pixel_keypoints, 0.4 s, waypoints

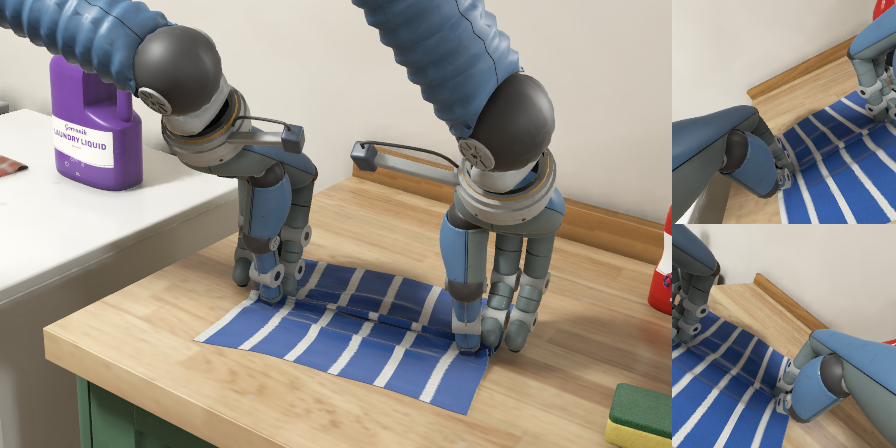R 148 113 982, -6 91 41, 37 -36 86, 0, tips 26 61 198, 38 82 200, 7 79 198, -22 81 194. L -70 66 1054, 0 92 39, -37 36 -86, 0, tips 26 -63 198, 37 -83 201, 7 -81 198, -22 -81 194. Camera 1428, 6 -91 -41

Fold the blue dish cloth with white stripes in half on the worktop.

R650480493633637493638625494t502525491i499485494m500497498r500500500 L438418494436569492445557496t503476491i499517494m500504498r500500500
